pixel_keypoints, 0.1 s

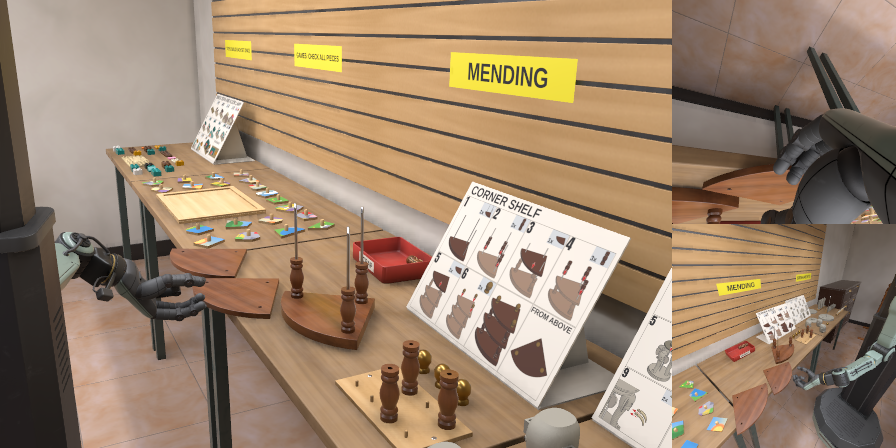R -288 141 1352, 95 -9 30, -14 73 67, 41, tips 19 26 149, 31 87 150, 8 86 150, -13 49 80. Base. Camera 576, 0 -96 -29

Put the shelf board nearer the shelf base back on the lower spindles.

R301622497360588504360623503t500500500i500500500m500500500r500500500
